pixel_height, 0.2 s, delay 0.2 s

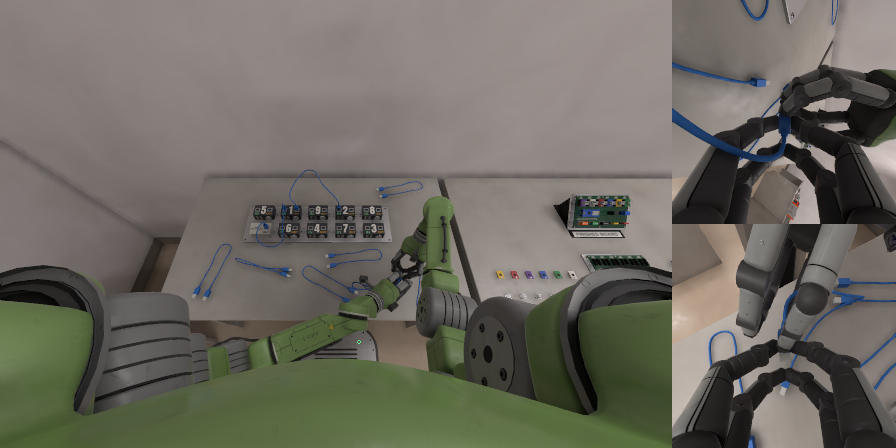R 230 761 239, -26 86 -45, -87 0 49, 8, tips 19 -11 145, 18 13 145, -18 6 145, -18 -3 146. L 225 748 201, 72 49 48, 28 -85 45, 6, tips 19 11 145, 18 -11 146, -18 -4 147, -18 5 147. Base. Head 0 60. Camera 849, 0 87 49, 100 0 0

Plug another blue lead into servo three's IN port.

R401271087500500500496t500499500i500500500m500500500r500500500 L402282101500500500494t500471482i500541470m500543465r500458466 B500500500 E499500
